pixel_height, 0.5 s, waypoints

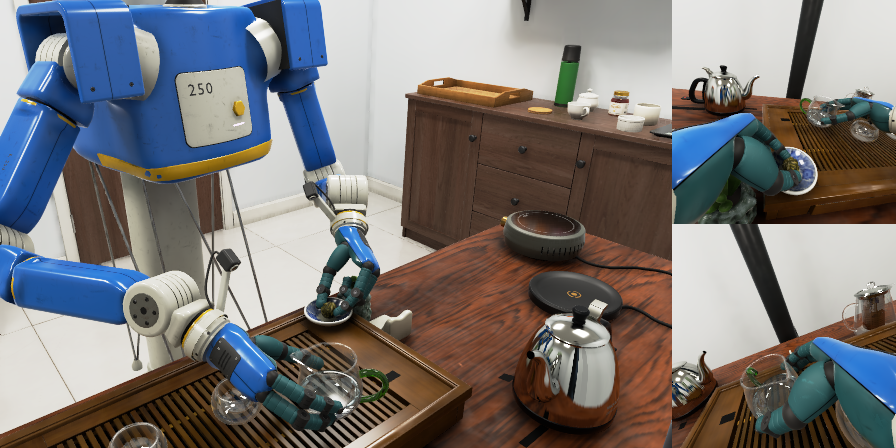R -14 437 526, 86 47 21, 24 0 -97, 72, tips 15 2 125, 21 90 125, 4 89 125. L -3 447 726, -50 65 -58, -76 0 65, 10, tips 16 -29 124, 15 -64 125, 6 -44 71. Camera 521, 0 39 92, 100 -1 0

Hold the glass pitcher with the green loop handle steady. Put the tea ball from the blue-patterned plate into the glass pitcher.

R320384084501501499485t500511501i500493500m500497500 L332290104500500500490t500493498i501507498m500500495
